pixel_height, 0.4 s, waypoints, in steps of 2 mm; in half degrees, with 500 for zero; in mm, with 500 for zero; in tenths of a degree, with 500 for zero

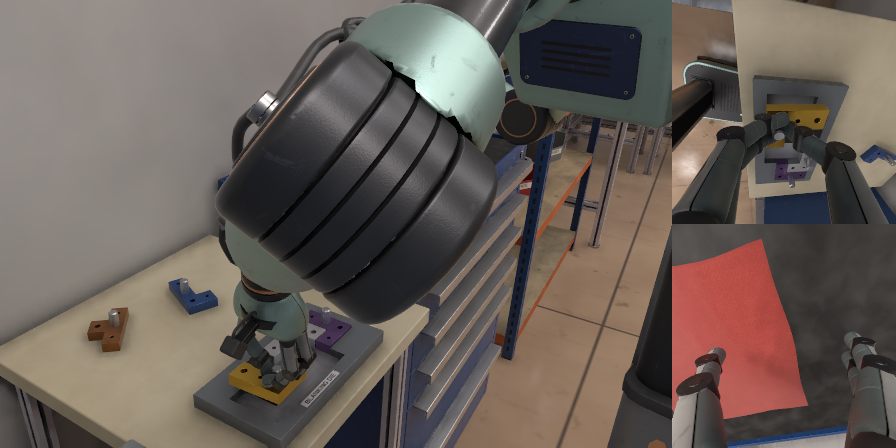R 115 383 1182, 0 100 0, -67 0 -74, 126, tips 0 -75 146, 12 74 147, -12 74 147. L -70 471 567, -3 98 22, -87 -13 47, 0, tips 0 7 145, 12 -2 144, -12 -13 147. Base. Camera 1416, 1 43 90, 100 -2 0

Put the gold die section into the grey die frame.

R387146517i500500500m500500500 L272380465500501500500t500486492i500500501m500519491 B500500500
